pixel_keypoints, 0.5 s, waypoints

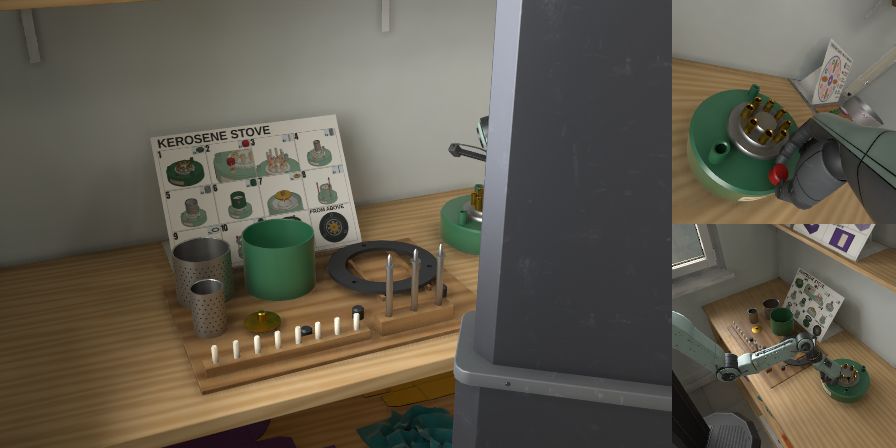R 369 -9 1573, 2 91 40, 59 -33 73, 8, tips 11 38 149, 28 76 150, 8 54 84, -14 50 74. Base. Camera 721, -2 -91 -41

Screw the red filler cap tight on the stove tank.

R674413500666496498674488501t509495499i493504499m500500500r500500499 B500500500
